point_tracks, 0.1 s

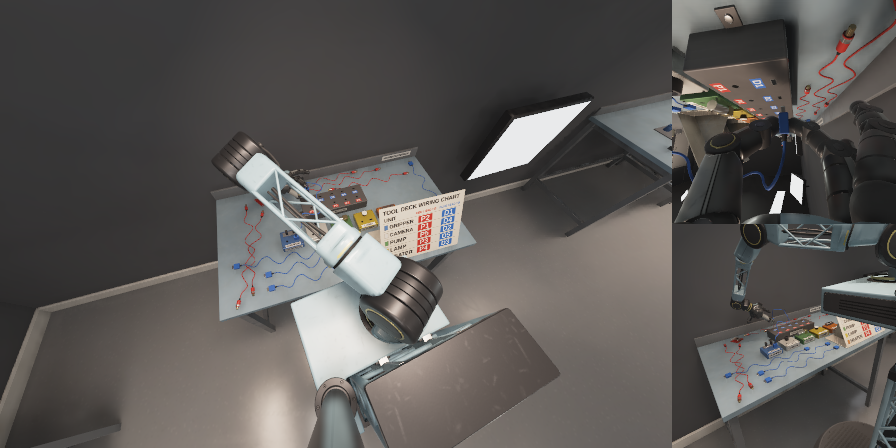R -164 -184 1189, 76 17 63, -16 -89 43, 6, tips 0 -16 175, 30 95 177, 0 13 178, -30 95 176. Camera 1894, 0 -53 -85
0: (283.8, 181.8, 1.113)
1: (304.4, 190.3, 1.183)
2: (303.9, 186.3, 1.195)
3: (0.000, -0.016, 0.175)
4: (0.030, 0.095, 0.177)
5: (0.000, 0.013, 0.178)
6: (-0.030, 0.095, 0.176)

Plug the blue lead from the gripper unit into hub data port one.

0: (282.9, 186.1, 1.123)
1: (304.3, 192.1, 1.189)
2: (303.8, 189.0, 1.197)
3: (0.000, 0.007, 0.164)
4: (0.030, 0.094, 0.177)
5: (0.000, -0.023, 0.157)
